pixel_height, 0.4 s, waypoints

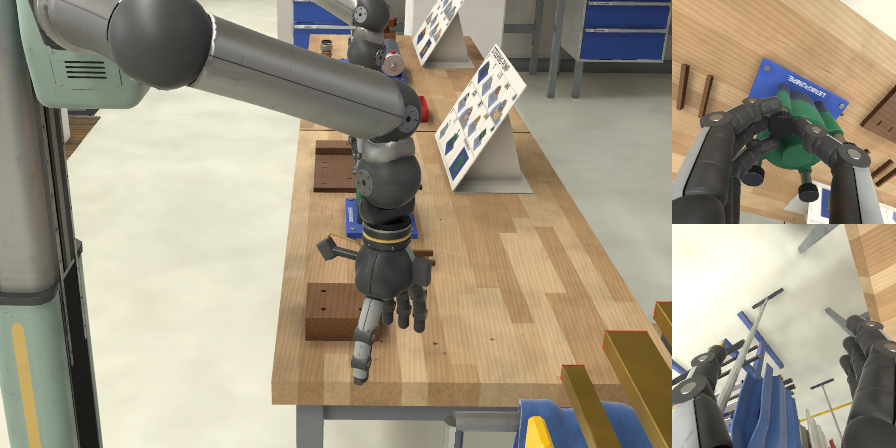R 69 614 994, 1 100 3, 44 -3 90, 122, tips 0 -71 144, 23 69 147, 0 69 147, -23 69 147. L 66 659 1774, 0 100 0, -38 0 93, 22, tips 0 18 144, 23 -11 144, 0 -21 147, -23 -11 144. Base. Camera 806, 1 41 91, 100 -1 0

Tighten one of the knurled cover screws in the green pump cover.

R383342191500500500501t500500500i500501500m500500500r500500500 L363163147500601500485t500488496i500501500m500515496r500501500 B500500500
